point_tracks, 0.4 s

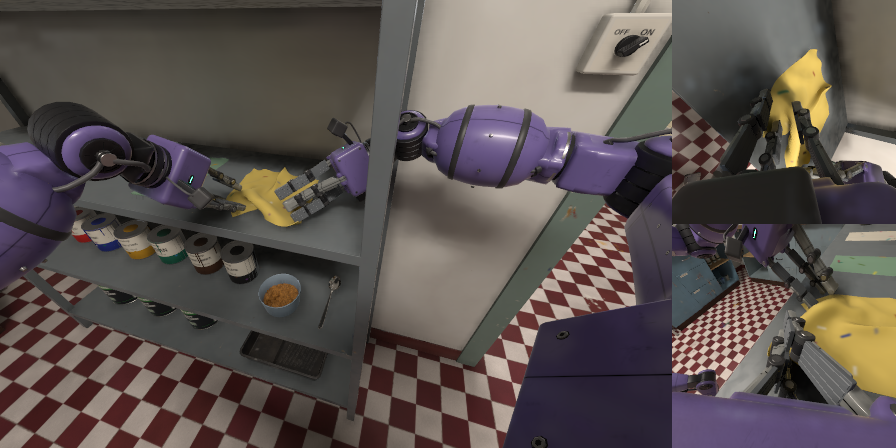R -84 -39 484, -87 49 9, -9 -35 93, 0. L -222 -63 524, 25 12 96, 37 -93 2, 25. Camera 1231, 0 -78 -62
0: (345.7, 170.8, 0.473)
1: (290.7, 204.0, 0.475)
2: (291.4, 201.2, 0.493)
10: (178.8, 175.2, 0.408)
11: (231.8, 182.4, 0.524)
12: (223.6, 202.8, 0.523)

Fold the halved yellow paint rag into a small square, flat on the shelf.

0: (345.6, 171.1, 0.473)
1: (290.8, 204.4, 0.475)
2: (291.4, 201.6, 0.494)
10: (176.8, 178.1, 0.413)
11: (229.8, 184.9, 0.529)
12: (221.7, 204.8, 0.528)
